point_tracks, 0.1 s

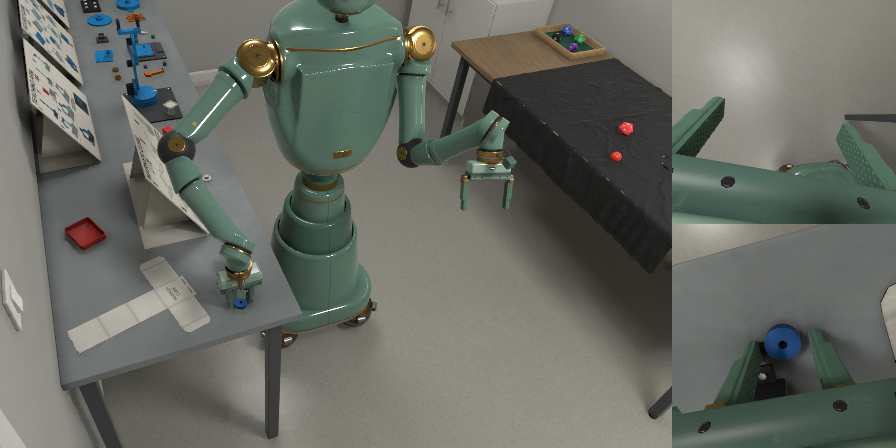R -262 210 1561, -8 71 70, -91 23 -34, 47. L 407 -52 1556, -1 96 29, -99 3 -15, 110. Base. Camera 1280, 9 -71 -70
0: (237.8, 271.1, 1.477)
1: (251.1, 296.1, 1.573)
2: (227.5, 302.8, 1.550)
10: (487.8, 160.6, 1.521)
11: (461.2, 204.7, 1.546)
12: (506.2, 203.4, 1.566)
base: (0.000, 0.000, 0.000)

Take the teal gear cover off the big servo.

0: (237.8, 268.5, 1.470)
1: (251.2, 293.8, 1.565)
2: (227.4, 300.5, 1.543)
10: (487.9, 160.7, 1.521)
11: (461.2, 204.7, 1.546)
12: (506.3, 203.5, 1.566)
